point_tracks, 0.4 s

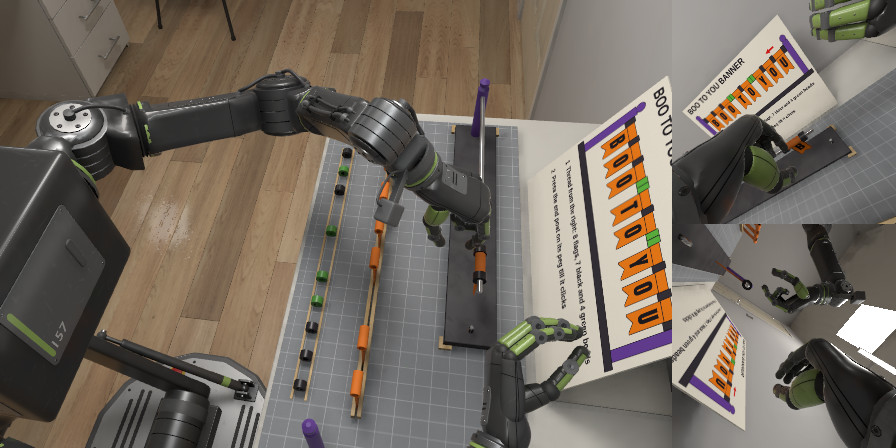R 264 137 627, 90 -43 9, -43 -84 32, 6, tips 15 36 124, 21 58 125, 4 58 125, -13 58 122, -28 60 109. L 171 25 801, 8 58 81, -98 -9 16, 15, tips 15 -26 124, 15 -68 125, 6 -43 74, -10 -40 66, -21 -39 59. Base. Camera 844, -7 -58 -81
0: (476.6, 394.0, 0.616)
1: (577.0, 355.8, 0.623)
2: (563.7, 334.5, 0.631)
3: (0.015, 0.036, 0.124)
4: (0.021, 0.058, 0.125)
5: (0.004, 0.058, 0.125)
6: (-0.013, 0.058, 0.122)
7: (-0.028, 0.060, 0.109)
10: (463.3, 187.0, 0.704)
11: (442.3, 239.2, 0.804)
12: (466.8, 241.4, 0.798)
13: (0.015, -0.026, 0.124)
14: (0.015, -0.068, 0.125)
15: (0.006, -0.043, 0.074)
16: (-0.010, -0.040, 0.066)
17: (-0.021, -0.039, 0.059)
base: (0.000, 0.000, 0.000)

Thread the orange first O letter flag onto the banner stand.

0: (476.4, 393.2, 0.617)
1: (576.9, 355.3, 0.623)
2: (563.5, 333.7, 0.631)
4: (0.021, 0.057, 0.126)
7: (-0.027, 0.060, 0.109)
10: (413.5, 161.6, 0.753)
11: (399.0, 213.8, 0.852)
12: (421.8, 215.8, 0.847)
13: (0.015, -0.027, 0.124)
14: (0.015, -0.067, 0.125)
16: (-0.010, -0.041, 0.066)
17: (-0.021, -0.038, 0.058)
